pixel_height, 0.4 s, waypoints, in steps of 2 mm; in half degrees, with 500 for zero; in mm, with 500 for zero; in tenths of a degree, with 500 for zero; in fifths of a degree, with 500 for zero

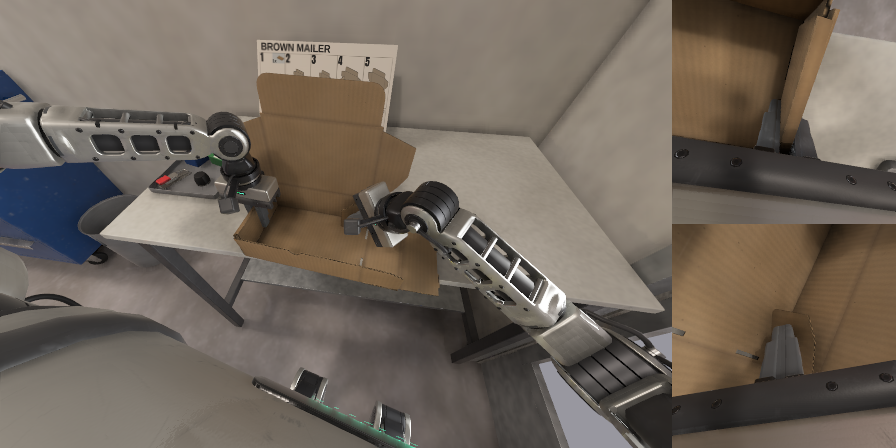R 42 377 333, -43 72 55, -44 -69 57, 0. L -176 397 345, 0 100 0, -97 0 24, 9. Base. Head 20 50. Camera 1275, 0 77 64, 100 0 0

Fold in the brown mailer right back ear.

R358221449500493500501 L260219439500500500495 B500500500
